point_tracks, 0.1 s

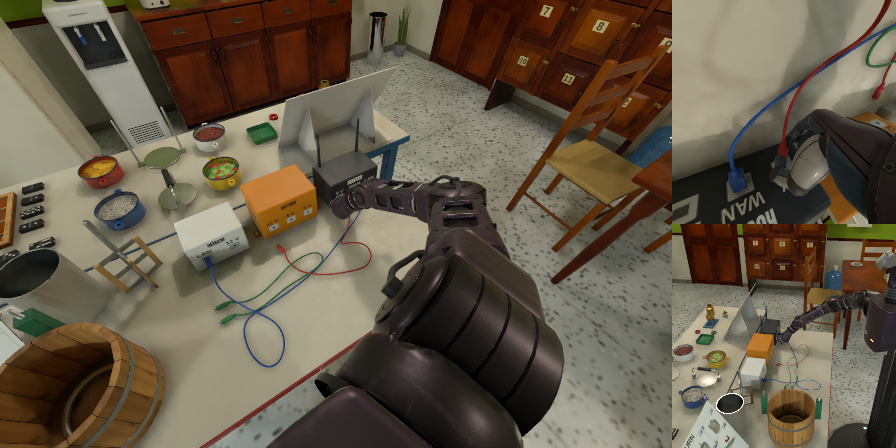R 24 -69 894, -7 -42 91, -59 75 30, 3, tips 15 28 91, 15 48 92, 6 38 53, -9 37 46, -18 35 42. Base. Head -52 51. Camera 686, 0 -63 -78
0: (347.0, 216.1, 0.785)
1: (344.9, 197.9, 0.891)
2: (340.5, 203.6, 0.897)
3: (0.015, 0.028, 0.091)
4: (0.015, 0.048, 0.092)
5: (0.006, 0.038, 0.053)
6: (-0.009, 0.037, 0.046)
7: (-0.018, 0.035, 0.042)
base: (0.000, 0.000, 0.000)
head: (-0.912, 0.887)

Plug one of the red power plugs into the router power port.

0: (345.7, 214.9, 0.788)
1: (343.5, 197.2, 0.894)
2: (339.7, 202.2, 0.900)
3: (0.016, 0.038, 0.086)
4: (0.017, 0.038, 0.086)
6: (-0.009, 0.036, 0.047)
7: (-0.018, 0.034, 0.043)
base: (0.000, 0.000, 0.001)
head: (-0.911, 0.887)
